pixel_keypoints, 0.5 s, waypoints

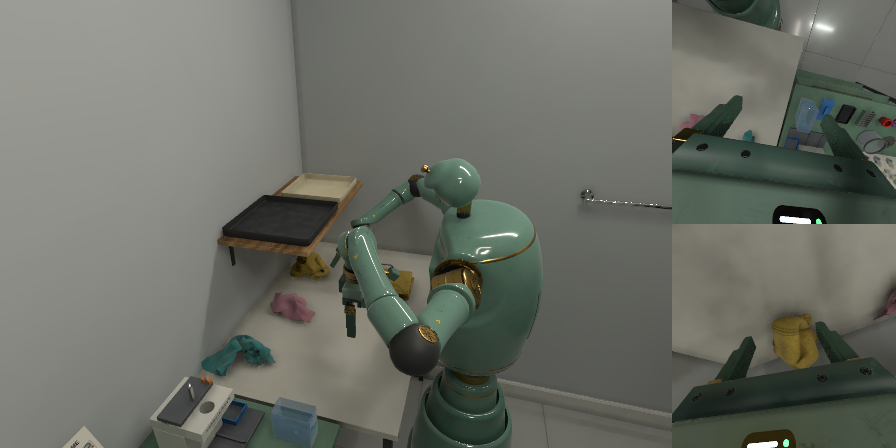R 14 155 1787, -42 69 59, -55 32 -77, 85. L 57 236 1057, 3 90 43, -32 42 -85, 110. Base. Camera 1010, -3 -90 -43

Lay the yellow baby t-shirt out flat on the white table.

R505529532499551526485563525 L521578500 B500500500
